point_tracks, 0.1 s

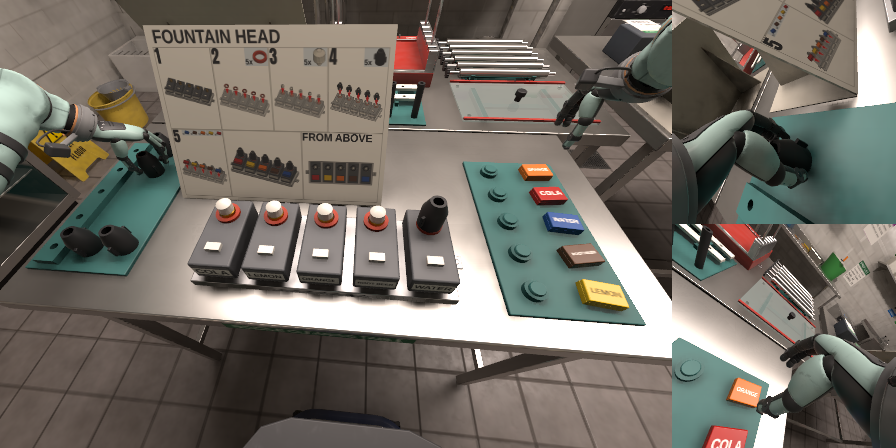R 423 -171 472, 3 59 81, 35 -76 55, 59, tips 13 3 105, 18 75 105, 4 75 105. L -414 -135 575, 3 59 81, -73 56 -39, 41, tips 13 -11 105, 18 -67 106, 3 -63 105. Base. Head 5 37. Camera 405, -3 -59 -81
0: (621.8, 57.3, 0.375)
1: (568.1, 142.6, 0.450)
2: (561.9, 118.3, 0.494)
3: (0.013, 0.003, 0.105)
4: (0.018, 0.075, 0.105)
5: (0.004, 0.075, 0.105)
10: (111.0, 112.6, 0.478)
11: (136.0, 169.5, 0.563)
12: (163.6, 156.6, 0.587)
13: (0.013, -0.011, 0.105)
14: (0.018, -0.067, 0.106)
15: (0.003, -0.063, 0.105)
base: (0.000, 0.000, 0.000)
head: (0.090, 0.648)

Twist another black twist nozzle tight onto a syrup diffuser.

0: (621.9, 57.3, 0.375)
1: (568.2, 142.6, 0.450)
2: (562.0, 118.3, 0.494)
10: (111.4, 112.4, 0.478)
11: (139.0, 167.9, 0.565)
12: (161.3, 157.6, 0.584)
13: (0.013, -0.019, 0.105)
14: (0.018, -0.060, 0.106)
15: (0.003, -0.059, 0.105)
